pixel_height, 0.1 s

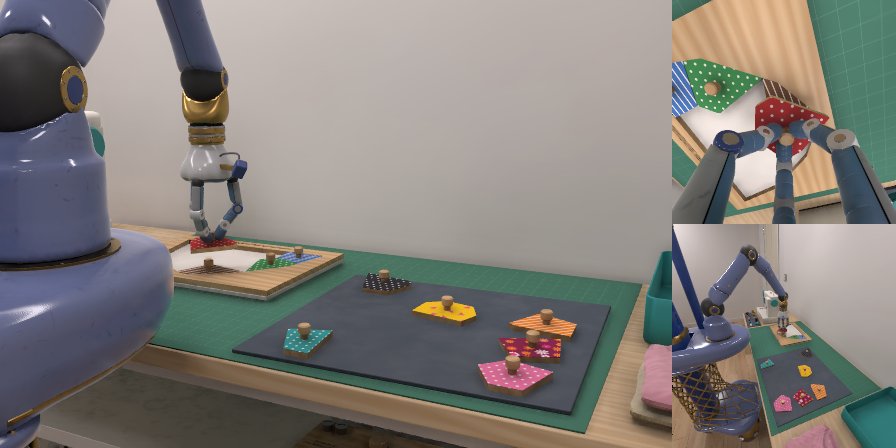R -210 264 1211, 0 100 0, -98 0 -21, 9, tips 0 -11 146, 13 7 146, -11 6 146. Base. Camera 346, 0 20 98, 100 1 0

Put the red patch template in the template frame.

R199231078501482500491t500515491i479489486m520490487
